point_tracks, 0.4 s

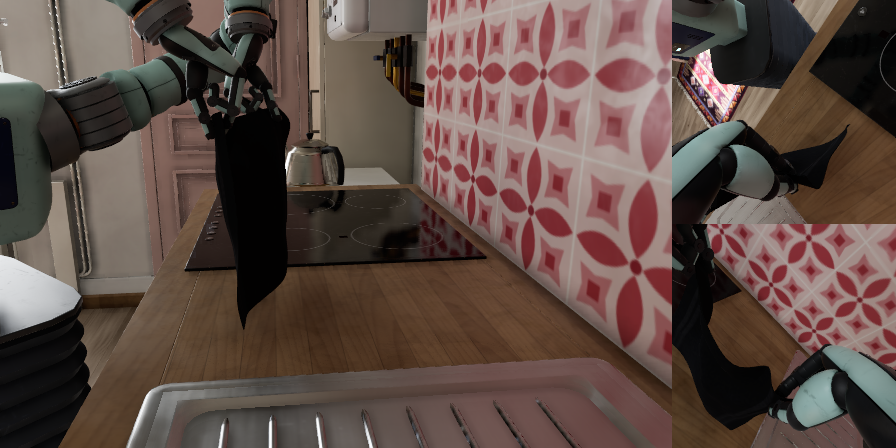R -137 -108 644, -5 96 27, 100 3 7, 0, tips 10 33 104, 14 43 104, 5 38 52. L -92 -153 808, 63 78 3, 77 -63 10, 0, tips 8 -35 104, 15 -40 105, 5 -38 53. Camera 323, 0 -96 -27
0: (214.9, 18.8, 0.612)
1: (207.2, 128.8, 0.644)
2: (224.8, 129.5, 0.645)
3: (0.010, 0.033, 0.104)
4: (0.014, 0.043, 0.104)
5: (0.005, 0.038, 0.052)
10: (218.4, 51.9, 0.805)
11: (276.5, 112.9, 0.809)
12: (265.6, 121.3, 0.807)
13: (0.008, -0.035, 0.104)
14: (0.015, -0.040, 0.105)
15: (0.005, -0.038, 0.053)

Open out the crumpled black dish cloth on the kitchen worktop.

0: (197.4, 39.8, 0.625)
1: (189.3, 146.6, 0.655)
2: (206.6, 147.5, 0.657)
3: (0.015, 0.056, 0.093)
4: (0.018, 0.023, 0.094)
10: (212.6, 67.3, 0.820)
11: (269.7, 127.1, 0.824)
12: (259.0, 135.4, 0.822)
13: (0.014, -0.050, 0.098)
14: (0.017, -0.026, 0.098)
